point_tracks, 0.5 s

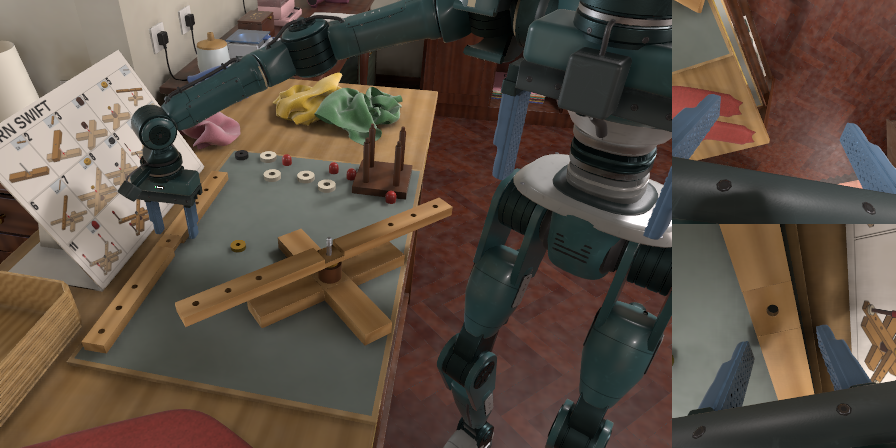R -300 9 1025, 0 81 59, -98 -12 17, 58. L 186 -27 421, 0 80 59, 74 40 -54, 110. Base. Camera 645, 0 -80 -59
0: (163.1, 172.4, 0.955)
1: (194.6, 230.1, 1.019)
2: (155.8, 225.0, 1.032)
10: (624.1, 29.6, 0.350)
11: (665.7, 220.8, 0.386)
12: (499.4, 159.4, 0.456)
base: (0.000, 0.000, 0.000)

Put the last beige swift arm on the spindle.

0: (164.0, 175.6, 0.958)
1: (185.3, 231.5, 1.026)
2: (166.4, 229.0, 1.032)
10: (624.2, 29.7, 0.350)
11: (665.8, 220.9, 0.386)
12: (499.4, 159.5, 0.456)
